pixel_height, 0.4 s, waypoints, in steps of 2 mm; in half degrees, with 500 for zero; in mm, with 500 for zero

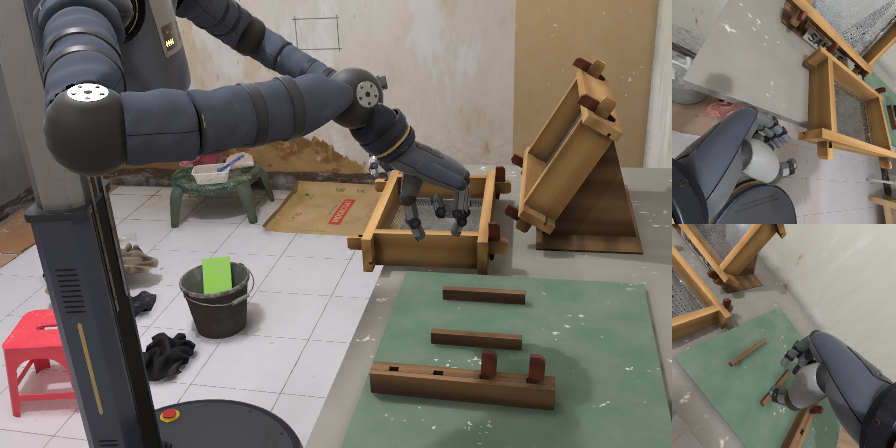R 105 437 937, 0 100 0, 99 0 11, 20, tips 15 22 124, 16 71 125, 6 43 74, -10 40 66, -21 39 59. L 58 569 1483, -28 37 -89, -86 -50 6, 24, tips 15 -27 124, 21 -67 125, 4 -66 125, -13 -67 122, -28 -69 109. Camera 1413, -3 41 91, 100 8 0

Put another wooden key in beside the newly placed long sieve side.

R444239489499534500495t500502500i500498500m500500501r500500501l501500499 L384178422500500500501t500500500i500500500m500500500r500500500l500500500
